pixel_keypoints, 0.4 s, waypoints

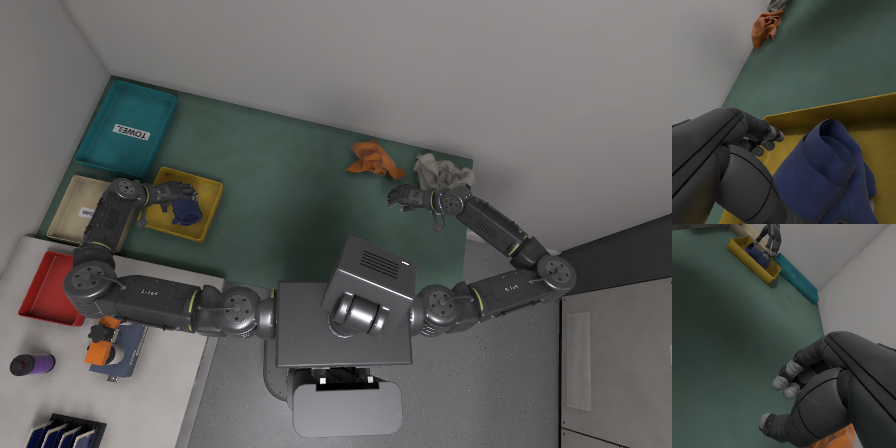R 187 -54 1179, -27 23 94, -89 -43 -15, 22, tips 13 22 105, 18 57 105, 4 57 105, -10 57 102, -23 59 92. L -479 -62 1177, -5 26 96, -88 45 -17, 81, tips 13 10 103, 18 -89 104, 3 -89 105, -10 -90 102, -24 -88 86. Base. Camera 1213, 11 -30 -95

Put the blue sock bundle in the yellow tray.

R577455500566478501552467499t500500500i500500500m500500500r500500500l500500500 L328437456328471461360447461t500500500i500499500m500500501r500501500l501500500 B500500500
